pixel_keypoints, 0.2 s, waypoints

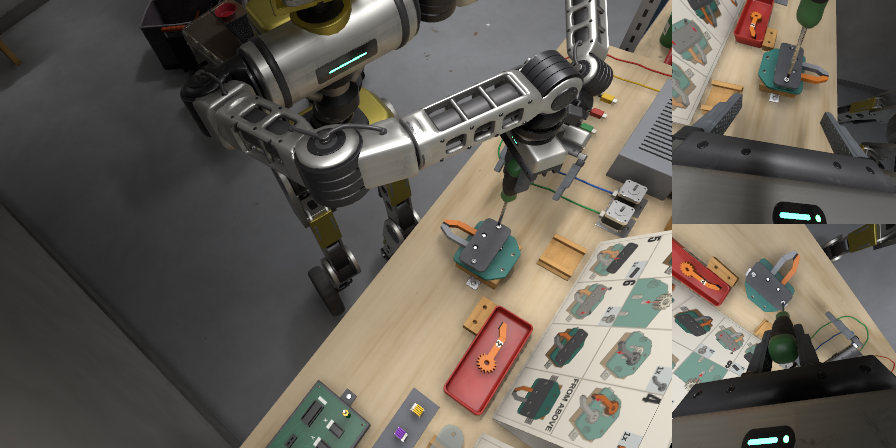R 300 -79 742, 16 48 87, -29 -82 50, 29. L 374 -86 869, -38 86 33, -76 -50 41, 110. Base. Camera 881, -15 -49 -86

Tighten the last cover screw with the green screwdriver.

R694356500683432512672423490 L723347500 B500500500
